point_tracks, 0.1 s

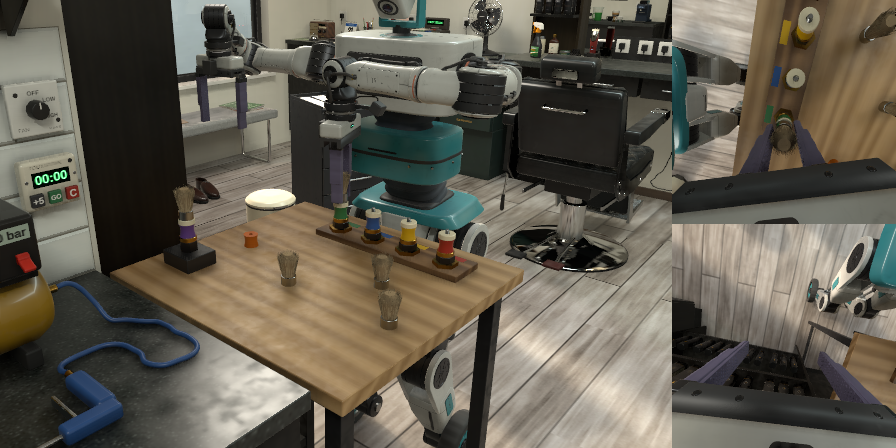R -296 -272 1652, 0 93 37, 80 23 -56, 128. L 10 -65 1362, 0 93 37, -34 35 -87, 37. Base. Camera 542, 0 -93 -37
0: (219.3, 73.0, 1.608)
1: (203.2, 115.7, 1.694)
2: (242.3, 123.3, 1.611)
10: (340.0, 138.8, 1.317)
11: (335.3, 197.1, 1.337)
12: (344.2, 189.0, 1.387)
base: (0.000, 0.000, 0.000)

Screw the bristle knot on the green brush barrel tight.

0: (219.5, 73.2, 1.608)
1: (203.4, 115.9, 1.694)
2: (242.5, 123.5, 1.611)
10: (340.1, 139.0, 1.318)
11: (330.9, 196.0, 1.345)
12: (348.5, 190.5, 1.379)
